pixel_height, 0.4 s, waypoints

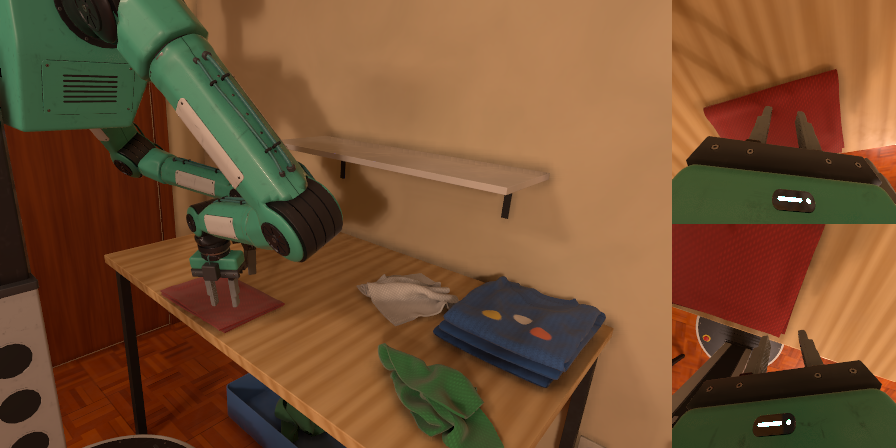R -236 505 930, 11 99 9, 98 -9 -19, 42. L -209 496 1106, 2 100 5, 37 3 -93, 35. Base. Camera 584, 1 32 95, 100 -4 0

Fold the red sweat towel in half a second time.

R226309051504552518500 L275286054501451512500
